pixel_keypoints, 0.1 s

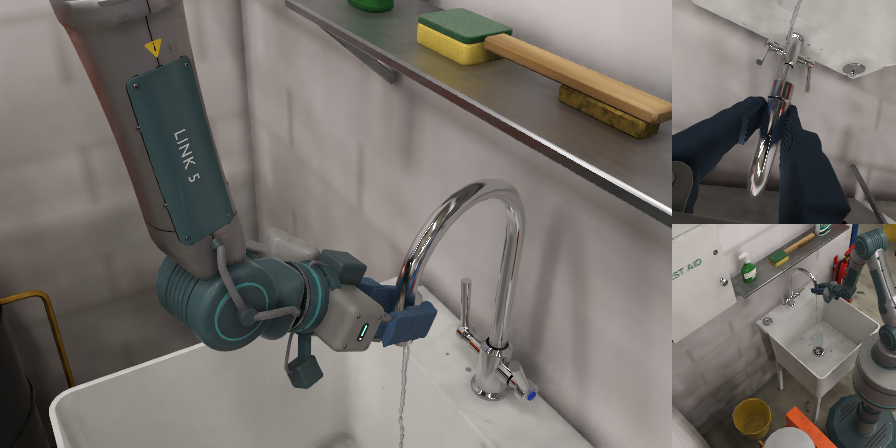R 71 86 743, 68 12 72, -62 -42 66, 22. Camera 1576, 0 -84 -54

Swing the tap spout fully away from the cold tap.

R457560565549594549535572539
